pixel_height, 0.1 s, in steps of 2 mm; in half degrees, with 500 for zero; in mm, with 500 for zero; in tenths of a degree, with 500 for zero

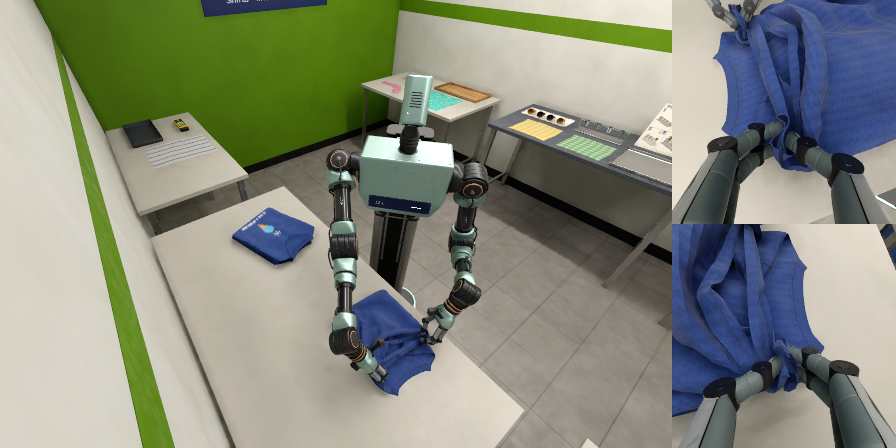R 145 1053 438, 53 85 -2, 42 -29 -86, 0, tips 0 -7 142, 12 7 144, -12 12 145. L 318 1054 561, -51 82 -26, -21 18 96, 1, tips 0 9 143, 12 -9 145, -12 -10 145. Base. Camera 1895, 0 67 75, 100 0 0

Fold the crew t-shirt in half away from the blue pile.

R380371421500500500500t500521488i500484492m500480491 L423336420500500500499t500492496i500507497m500507497 B500500500
